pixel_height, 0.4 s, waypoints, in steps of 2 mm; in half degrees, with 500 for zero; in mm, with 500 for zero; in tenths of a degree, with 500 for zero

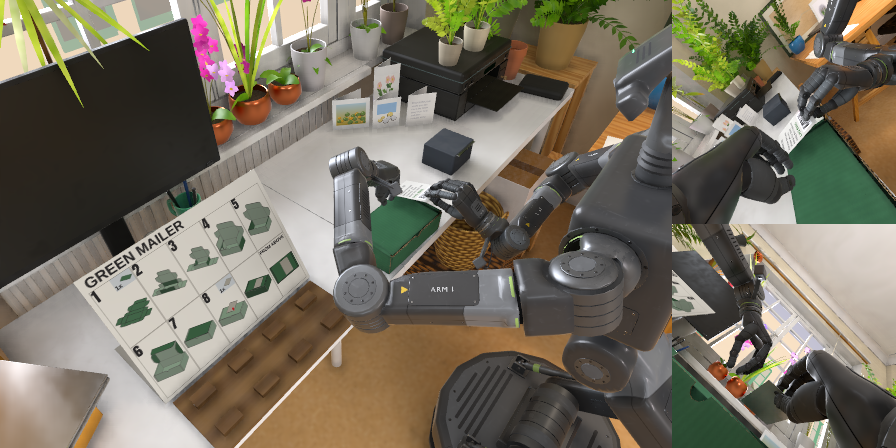R 228 750 881, -73 21 65, -27 -96 0, 0, tips 16 43 124, 22 54 125, 3 51 125, -12 50 121, -27 50 110. L 113 744 867, 9 98 16, -62 18 -76, 7, tips 15 -36 125, 21 -57 126, 4 -58 125, -13 -58 122, -28 -60 109. Base. Camera 1609, -1 69 72, 100 2 0

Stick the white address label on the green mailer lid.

R416212421500500500500t500519492i499488495m501493496r500499500l500500500 L386196426500500500499t500500500i500499500m500500500r500500500l500500500
